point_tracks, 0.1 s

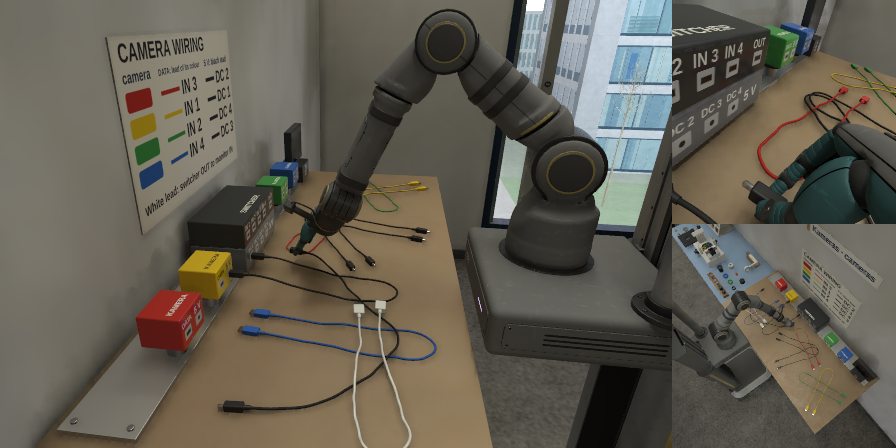R -81 54 999, -49 77 41, 13 -40 91, 1, tips 15 29 104, 13 48 105, 5 38 53. Base. Camera 495, 1 -91 -41
0: (324.4, 204.9, 0.950)
1: (296.7, 250.1, 0.990)
2: (298.7, 245.7, 1.009)
3: (0.015, 0.029, 0.104)
4: (0.013, 0.048, 0.105)
5: (0.005, 0.038, 0.053)
base: (0.000, 0.000, 0.000)

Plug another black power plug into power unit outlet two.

0: (305.5, 203.1, 0.964)
1: (279.1, 247.6, 1.005)
2: (281.3, 243.5, 1.023)
3: (0.017, 0.051, 0.094)
4: (0.018, 0.026, 0.094)
